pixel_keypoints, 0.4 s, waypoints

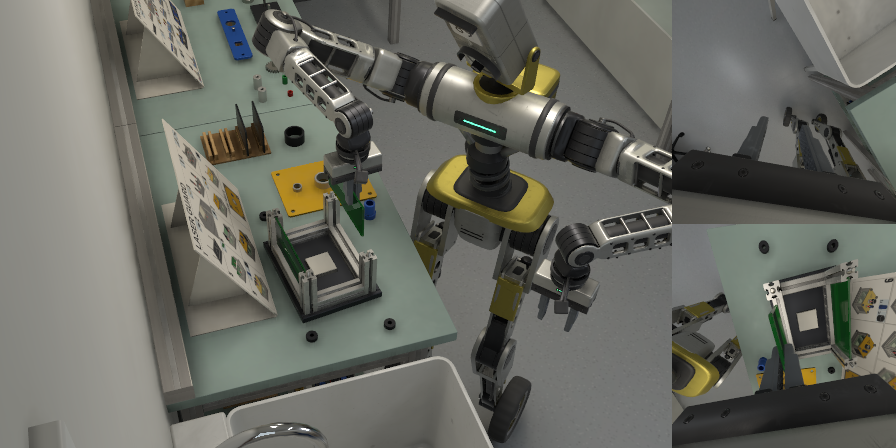R 35 -57 1795, 0 70 72, -92 29 -27, 4. L 424 182 1642, 0 70 72, -84 -39 38, 44. Base. Camera 1475, 0 -70 -72

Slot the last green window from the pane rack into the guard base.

R520414505524474504515478505 L729579500 B500500500
